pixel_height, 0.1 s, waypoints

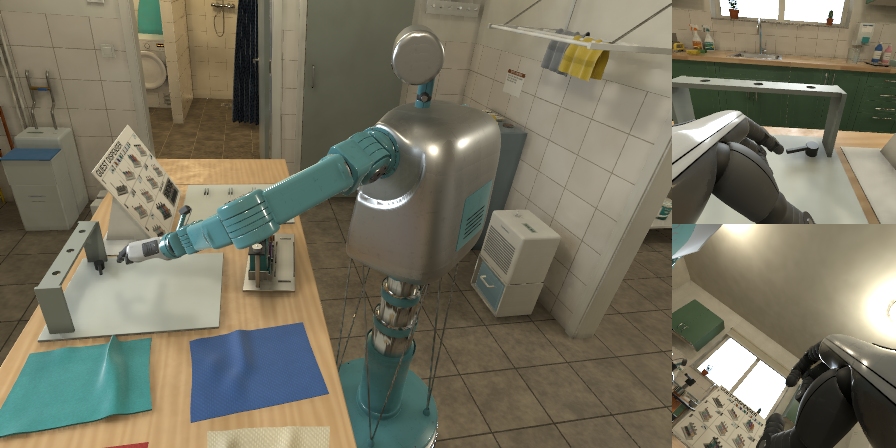R 132 536 1395, -84 37 -40, -34 -93 -16, 22, tips 17 21 106, 17 72 108, 6 44 74. L -467 663 917, -41 70 59, 85 7 51, 61, tips 15 6 125, 15 -97 126, 6 -43 74. Base. Camera 740, 4 49 87, 100 -8 0

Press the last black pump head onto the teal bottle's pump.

R360161204500500500501t500500500i500500500m500500500 L128259067500501498481t500485500i500514500m500500501 B500500500
